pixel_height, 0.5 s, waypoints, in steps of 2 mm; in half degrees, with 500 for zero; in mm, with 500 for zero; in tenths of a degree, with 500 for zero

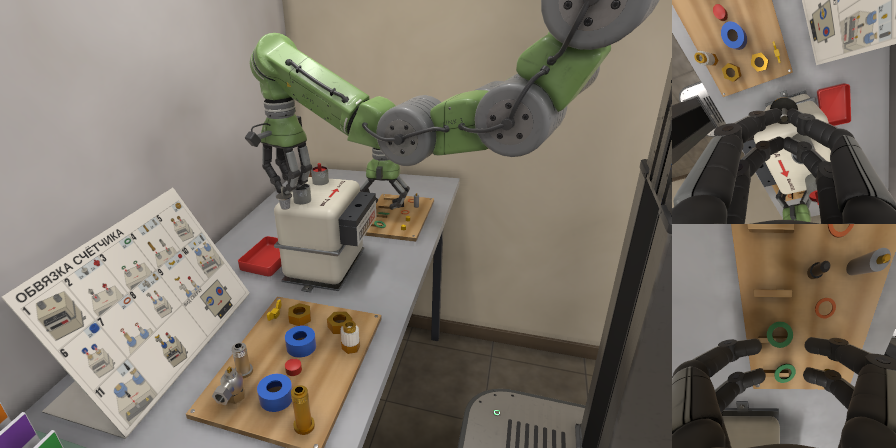R 96 621 1275, -1 100 -4, 95 0 -32, 42, tips 18 -29 131, 18 29 131, -18 29 131, -18 -29 131. L -126 393 939, 0 100 0, -76 0 65, 3, tips 18 9 146, 18 -10 146, -18 -5 145, -18 5 145. Base. Camera 1370, -3 46 89, 100 7 0

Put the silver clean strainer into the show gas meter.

R383205375500500500501t500499500i500500500m500500500r500500500 L301157503500500500497t500485493i500522489m500518490r500483491 B500500500
